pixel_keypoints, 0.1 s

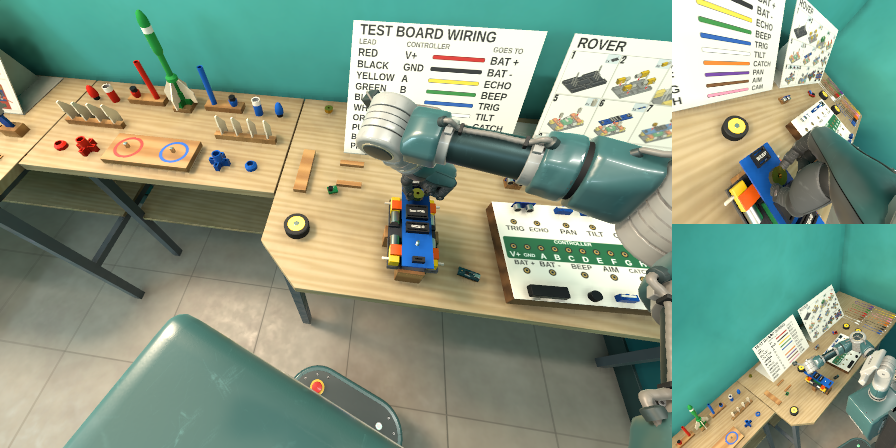R 165 -62 585, 0 53 85, 96 -23 15, 10, tips 15 30 124, 15 64 125, 7 45 63, -10 43 56, -22 42 51. Base. Head 28 58. Camera 1346, 0 -53 -85

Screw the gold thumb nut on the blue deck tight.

R597383499575451503586450496t505519494i503481493m500500500r500500500l500500500 B500500500
